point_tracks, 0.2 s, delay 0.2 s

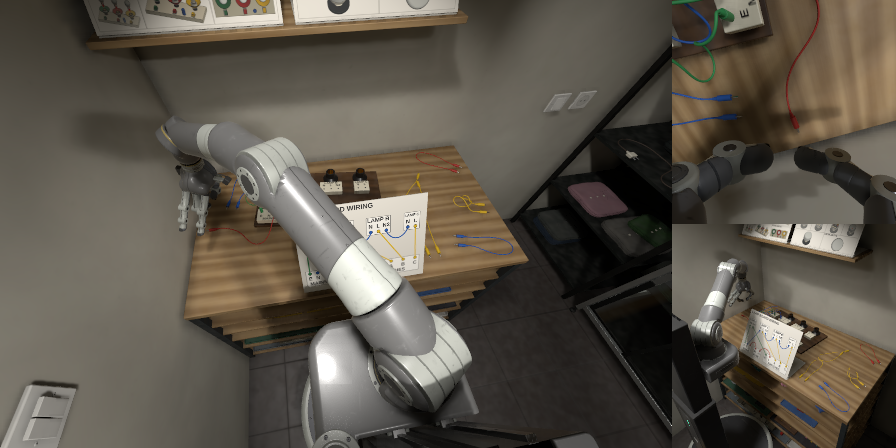R -431 -76 921, -10 54 84, -22 81 -54, 18, tips 0 -22 158, 30 125 157, 0 19 160, -30 124 157. Base. Head -9 55. Camera 877, 0 -57 -82
0: (198.9, 177.6, 0.821)
1: (212.9, 197.0, 0.932)
2: (207.7, 205.4, 0.911)
3: (0.000, -0.022, 0.158)
4: (0.030, 0.125, 0.157)
5: (0.000, 0.019, 0.160)
6: (-0.030, 0.124, 0.157)
base: (0.000, 0.000, 0.000)
head: (-0.163, 0.961)

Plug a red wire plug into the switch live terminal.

0: (199.7, 195.1, 0.889)
1: (207.2, 213.1, 0.994)
2: (206.5, 221.2, 0.973)
